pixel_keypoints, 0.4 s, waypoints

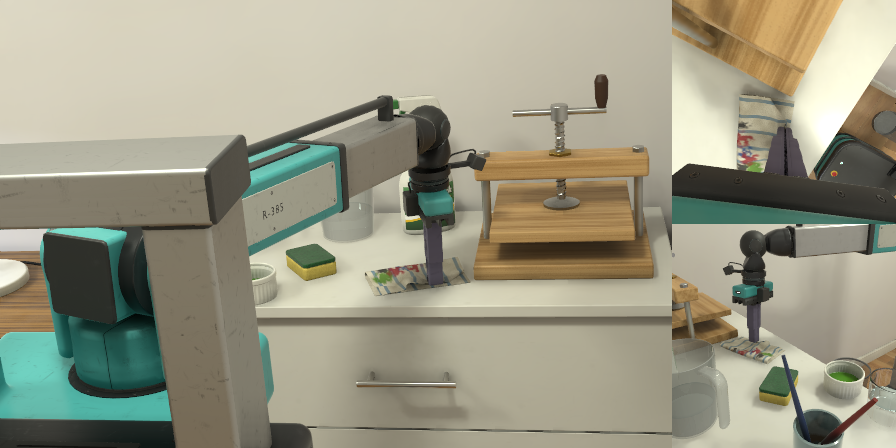R 170 90 1925, 8 92 38, 14 37 -92, 2. Camera 1565, -9 -94 -33

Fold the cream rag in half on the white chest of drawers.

R581468497593556499596562501
